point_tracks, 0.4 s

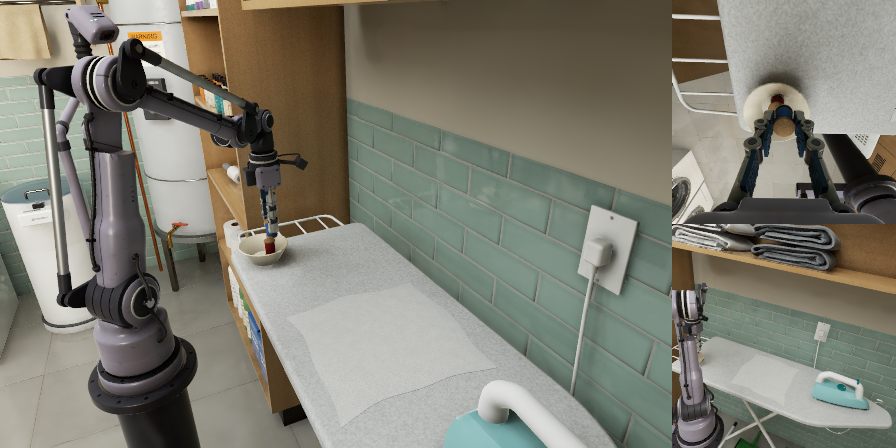R -153 -5 1088, 5 90 42, 41 37 -83, 26. Camera 1426, -4 -91 -42
0: (264.3, 172.1, 1.037)
1: (267.1, 217.3, 1.107)
2: (272.8, 224.5, 1.069)

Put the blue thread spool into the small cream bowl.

0: (247.0, 174.0, 1.036)
1: (252.1, 221.1, 1.095)
2: (254.4, 224.3, 1.078)
